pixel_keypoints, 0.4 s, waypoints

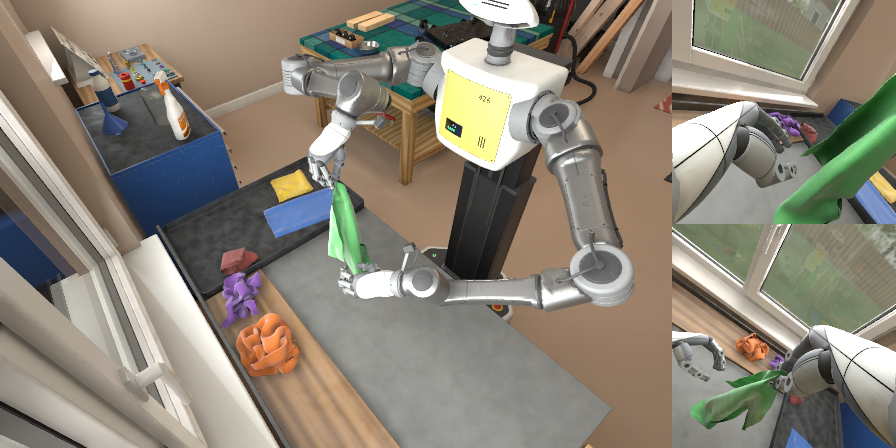R -12 -105 988, 7 70 71, -80 47 -38, 0, tips 17 44 135, 27 55 136, 6 52 136, -11 51 132. L 48 122 1057, -31 -19 93, 91 -33 23, 23, tips 15 -31 134, 25 -70 135, 7 -70 135, -11 -71 131. Base. Camera 1061, -7 -69 -72

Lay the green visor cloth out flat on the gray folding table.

R490377500498434502490441499t503523491i495486494m499493497 L527584504518558502505565505t499500500i500500500m500500500r500500500 B500500500
